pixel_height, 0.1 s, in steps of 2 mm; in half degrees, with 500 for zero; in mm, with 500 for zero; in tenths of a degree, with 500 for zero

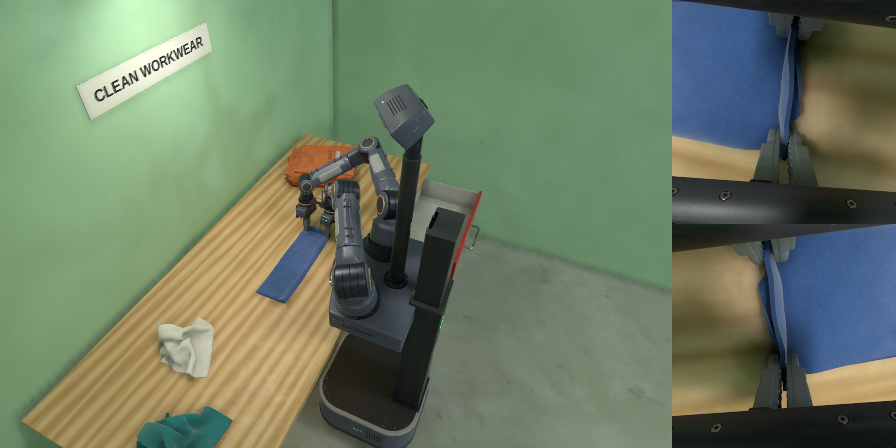R -143 1368 1459, -2 98 -22, -42 -21 -88, 5. L -49 1368 1418, -15 98 -16, 39 20 90, 7. Base. Camera 2184, 0 68 73, 100 1 0

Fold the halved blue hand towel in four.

R306225414502500499495 L326231414502500499499 B500500500
